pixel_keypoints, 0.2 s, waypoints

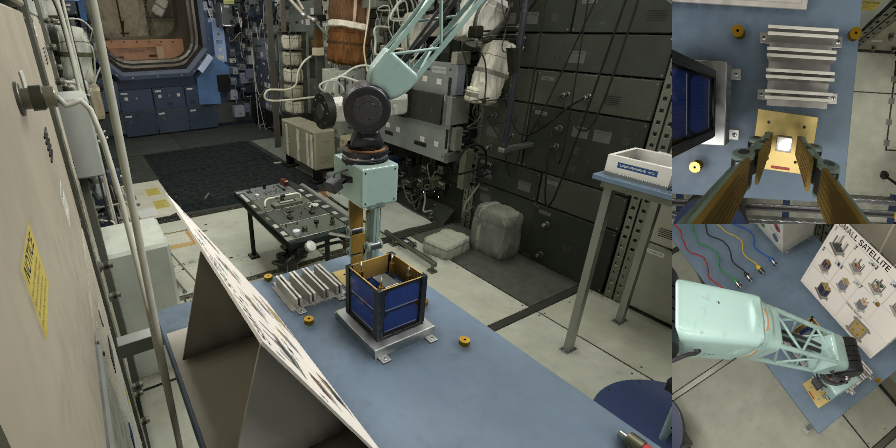R 59 92 944, 1 91 42, -43 -37 82, 41. Camera 1327, -1 -91 -42

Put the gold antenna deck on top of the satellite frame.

R527486500530567512523557488
